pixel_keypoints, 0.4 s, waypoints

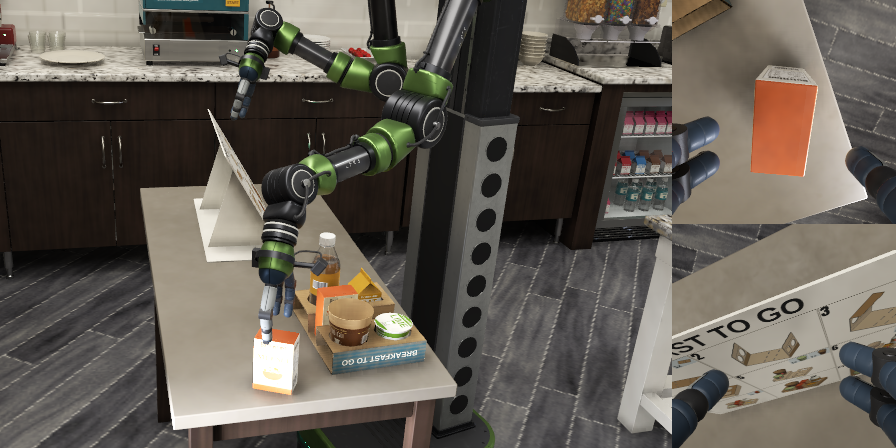R -252 -284 1973, -33 92 22, -1 -24 97, 68, tips 0 -43 146, 12 42 146, -12 42 146. L -106 169 1348, -6 92 38, -19 37 -91, 78, tips 0 47 145, 12 -48 147, -12 -48 147. Base. Camera 811, 6 -92 -38

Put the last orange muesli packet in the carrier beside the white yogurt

R415265500399335498403330502t500500500i500500500m500501500 L441579511432689514445652506t500494500i500504500m500504500 B500500500
